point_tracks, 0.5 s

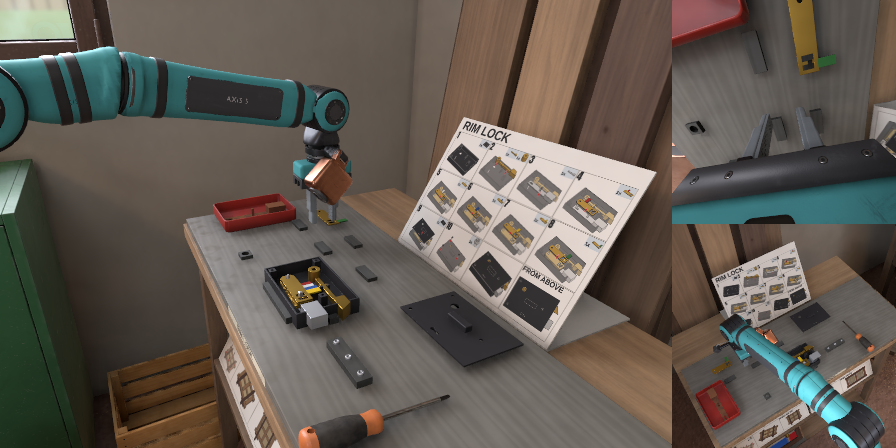R -28 -18 1026, -1 92 40, 90 -17 39, 34. Camera 478, 0 -91 -41
0: (321.4, 159.5, 0.978)
1: (309.9, 216.4, 1.015)
2: (333.3, 212.4, 1.037)

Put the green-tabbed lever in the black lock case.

0: (327.9, 157.5, 1.060)
1: (317.1, 210.2, 1.098)
2: (338.7, 206.4, 1.119)
